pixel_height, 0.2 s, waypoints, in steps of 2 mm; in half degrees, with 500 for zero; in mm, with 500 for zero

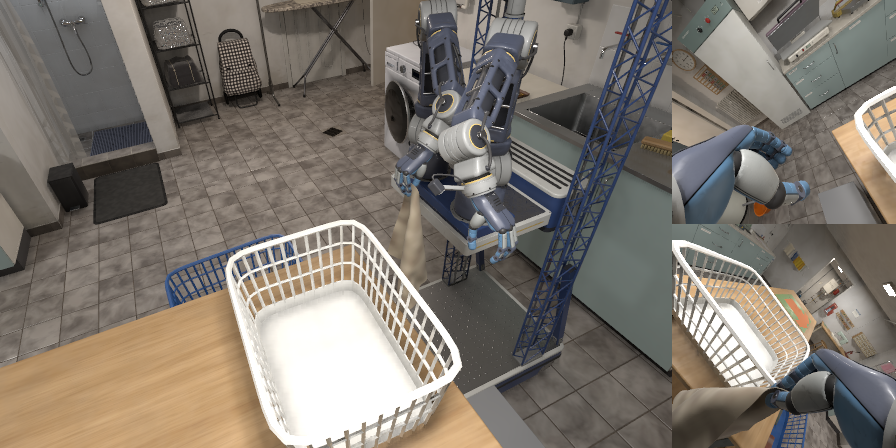R 144 603 862, -8 100 -4, -88 -9 -47, 0, tips 12 31 106, 14 41 105, 2 39 106, -11 38 102. L 255 575 607, -13 99 -10, -67 -1 74, 36, tips 13 -15 104, 18 -63 105, 3 -63 105, -10 -64 102. Camera 1825, -4 63 78, 100 6 0

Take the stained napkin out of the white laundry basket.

R408191611t502521492i502489496m501495497r500500500 L483253625497529484501t500500500i500500500m500500500
